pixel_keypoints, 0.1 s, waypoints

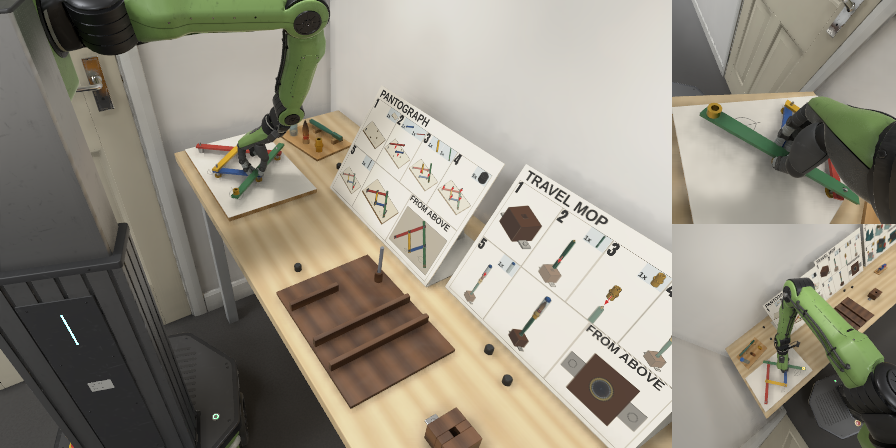R -217 -144 1277, 0 77 64, -93 -23 28, 13, tips 15 31 124, 24 59 126, 7 60 125, -10 43 56. Base. Camera 755, 0 -77 -64

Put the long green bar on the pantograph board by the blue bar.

R414360501425422500413417501t500498500i499504500m500504500r500499500 B500500500
